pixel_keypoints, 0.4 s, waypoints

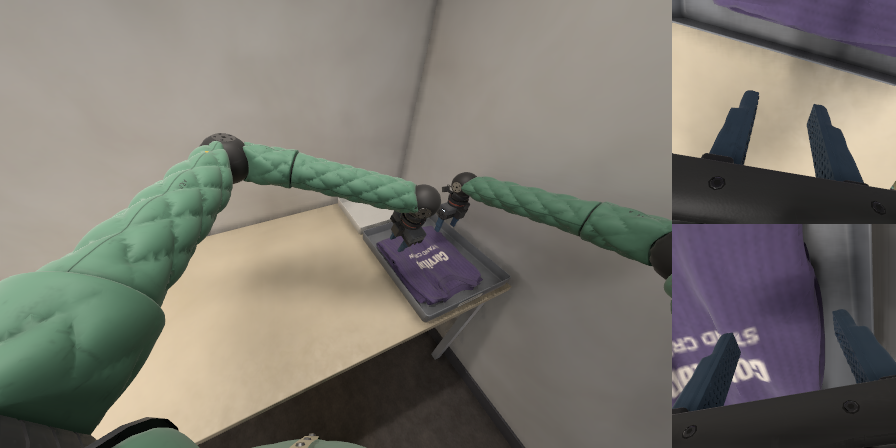R 465 9 952, 0 73 69, 92 -27 29, 75. L 207 62 751, -9 58 81, 37 78 -51, 40. Base. Camera 744, 0 -75 -66

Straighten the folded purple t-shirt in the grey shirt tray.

R625468465604508465624497471 L573495500 B500500500
